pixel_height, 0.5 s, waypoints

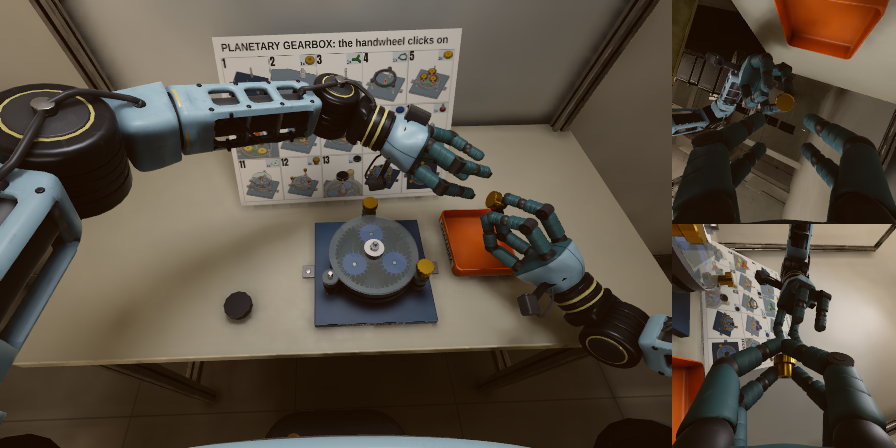R 241 392 288, -63 -27 73, 23 -96 -16, 0, tips 19 -8 128, 19 3 126, -19 14 130, -19 -13 131. L 194 350 329, 91 29 -29, 19 34 92, 39, tips 19 28 131, 19 -27 131, -19 -28 131, -19 27 131. Base. Head -1 56. Camera 537, 0 83 56, 100 0 0

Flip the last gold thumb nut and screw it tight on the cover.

R497210147487507512508t500494502i500507503m500497499r500504499 L469174173408461530501i500500499 B500500500
